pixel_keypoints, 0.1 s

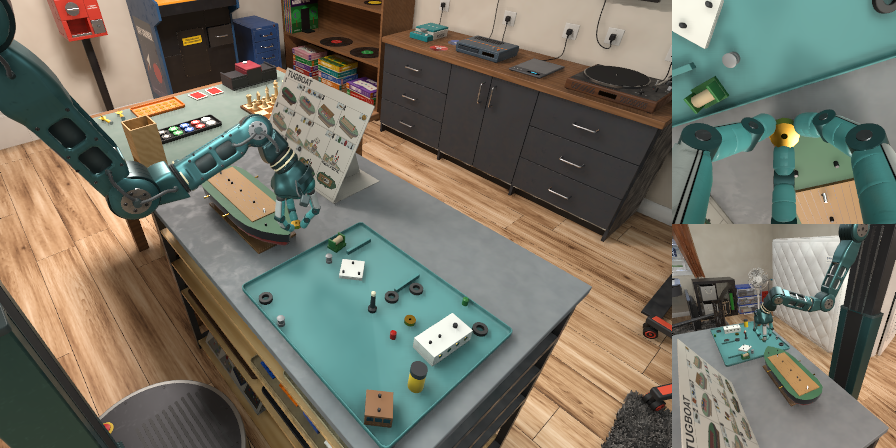R -95 -5 1009, 1 78 62, -99 -9 13, 18, tips 0 -17 153, 16 9 152, -15 9 152. Base. Camera 1586, 0 -78 -63

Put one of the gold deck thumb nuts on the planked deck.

R438410539447472539438473533t500513494i485490492m514492492 B500500500
